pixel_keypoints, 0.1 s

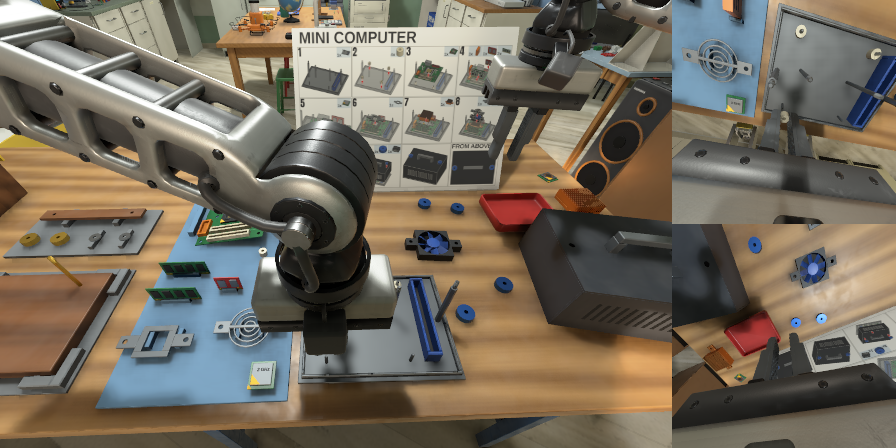R 255 -112 431, 0 71 70, -98 -12 12, 17. L -9 129 312, 0 72 69, 100 -2 2, 12. Base. Head -6 45. Camera 370, 0 -71 -70

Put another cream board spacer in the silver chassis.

R708258498 L487593550499681537482681538 B500500500
